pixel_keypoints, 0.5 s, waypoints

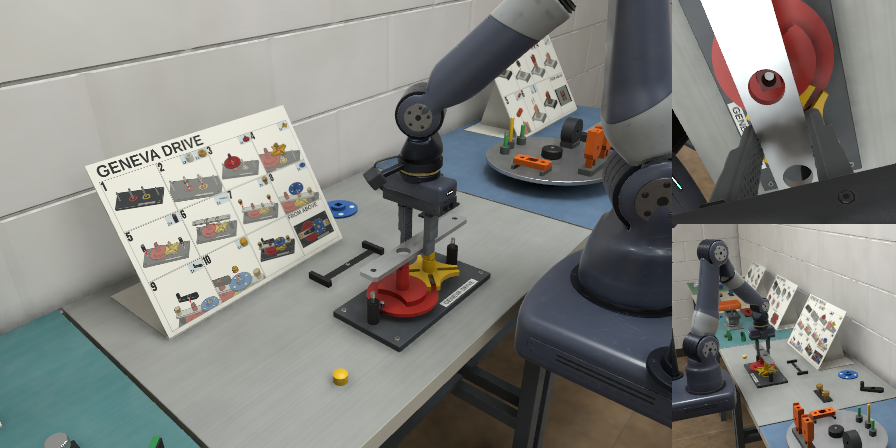R 135 31 904, 4 89 46, -72 -29 63, 35. Base. Camera 1406, -4 -89 -46

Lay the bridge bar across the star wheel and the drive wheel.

R581437506583539518574534493 B500500500
